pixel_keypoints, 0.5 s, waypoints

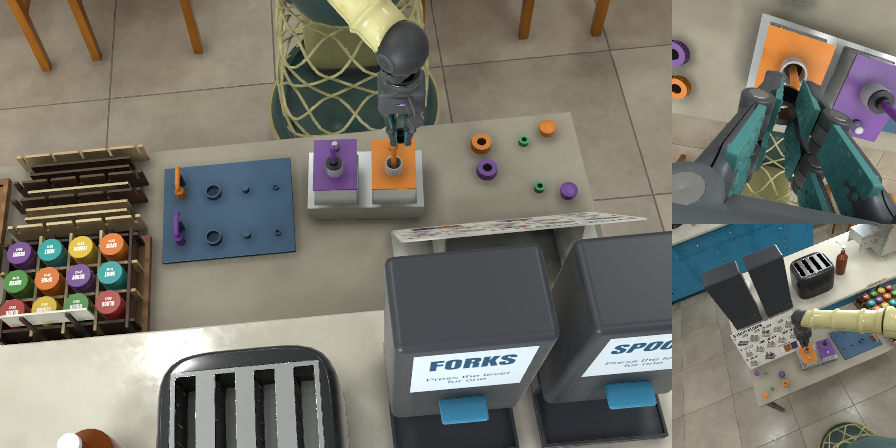R 120 -175 1469, 6 46 89, -100 2 6, 13. Camera 2289, -5 -45 -89

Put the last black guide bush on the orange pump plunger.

R557310494564368495549369494
